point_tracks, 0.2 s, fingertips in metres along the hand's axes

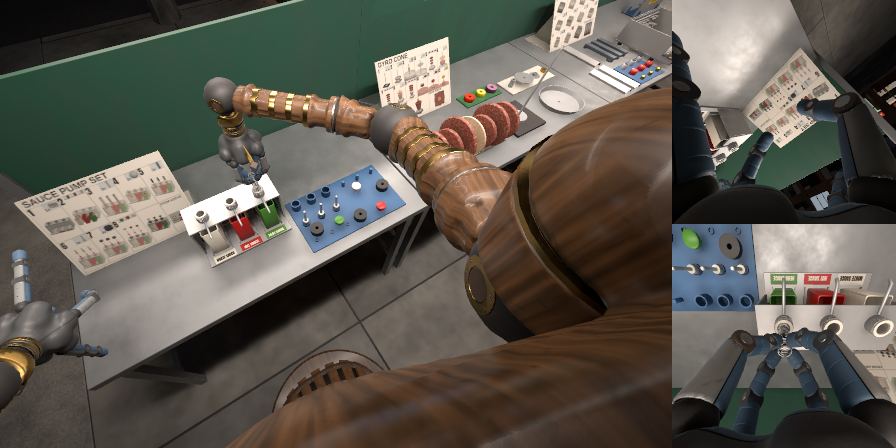R -271 -158 929, 0 52 86, -97 -21 12, 16, tips 0 -16 179, 18 0 179, 0 19 179, -18 0 179. L -641 191 689, -38 -22 90, -86 43 -26, 57, tips 0 39 179, 146 0 158, 0 -38 179, -145 0 158. Base. Camera 1772, 0 -52 -86
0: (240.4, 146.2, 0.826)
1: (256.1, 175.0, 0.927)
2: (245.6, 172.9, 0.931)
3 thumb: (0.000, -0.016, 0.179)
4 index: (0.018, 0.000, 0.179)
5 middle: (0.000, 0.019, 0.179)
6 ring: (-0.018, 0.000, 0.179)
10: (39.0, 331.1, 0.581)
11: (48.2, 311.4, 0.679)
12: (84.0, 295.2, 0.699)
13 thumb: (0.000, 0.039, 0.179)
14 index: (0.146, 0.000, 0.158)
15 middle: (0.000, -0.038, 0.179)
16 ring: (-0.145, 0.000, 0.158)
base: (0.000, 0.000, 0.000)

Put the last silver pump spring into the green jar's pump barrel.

0: (241.8, 150.1, 0.840)
1: (254.8, 177.6, 0.941)
2: (249.0, 176.4, 0.944)
3 thumb: (0.000, 0.004, 0.167)
4 index: (-0.009, 0.000, 0.162)
5 middle: (-0.001, -0.012, 0.158)
6 ring: (0.011, 0.000, 0.160)
10: (39.0, 331.1, 0.581)
11: (48.0, 311.4, 0.679)
12: (84.1, 295.1, 0.699)
15 middle: (0.000, -0.039, 0.179)
16 ring: (-0.146, 0.000, 0.158)
